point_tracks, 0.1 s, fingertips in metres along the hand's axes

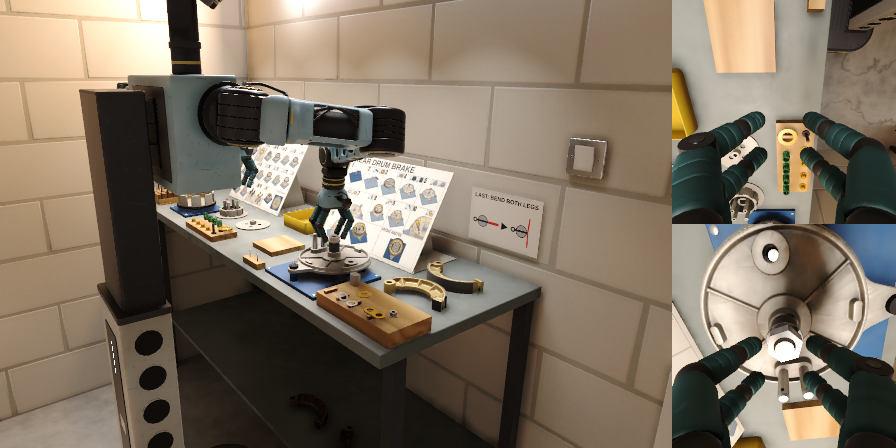R -12 27 1373, -4 93 36, -89 13 -45, 37, tips 18 -26 131, 19 27 132, -19 26 131, -19 -26 131. L -301 -126 1555, -1 96 29, -81 16 -57, 32, tips 19 24 131, 19 -24 131, -19 -24 131, -19 23 131. Base. Camera 527, 0 -96 -29
0: (332.2, 190.9, 1.330)
1: (339.6, 231.3, 1.385)
2: (321.1, 234.2, 1.360)
3 thumb: (0.018, -0.026, 0.131)
4 index: (0.019, 0.027, 0.132)
5 middle: (-0.019, 0.026, 0.131)
6 ring: (-0.019, -0.026, 0.131)
10: (236.2, 143.4, 1.521)
11: (230.4, 183.2, 1.541)
12: (245.7, 181.3, 1.570)
13 thumb: (0.019, 0.024, 0.131)
14 index: (0.019, -0.024, 0.131)
15 middle: (-0.019, -0.024, 0.131)
16 ring: (-0.019, 0.023, 0.131)
base: (0.000, 0.000, 0.000)

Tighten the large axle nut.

0: (330.8, 191.3, 1.327)
1: (332.0, 231.0, 1.390)
2: (322.7, 236.8, 1.340)
10: (236.2, 143.4, 1.520)
11: (230.3, 183.2, 1.540)
12: (245.6, 181.2, 1.570)
13 thumb: (0.018, 0.024, 0.131)
16 ring: (-0.019, 0.024, 0.131)
